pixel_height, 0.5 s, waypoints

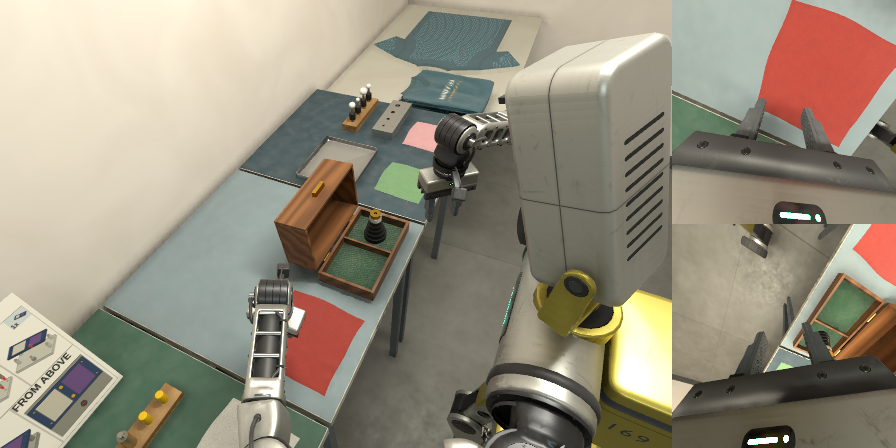R 194 657 634, 0 100 0, -97 0 -23, 49. L -181 808 445, -15 96 23, 93 22 -30, 50. Base. Camera 910, -5 73 68, 100 6 0

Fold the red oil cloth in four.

R441211253 L283345097473517486500
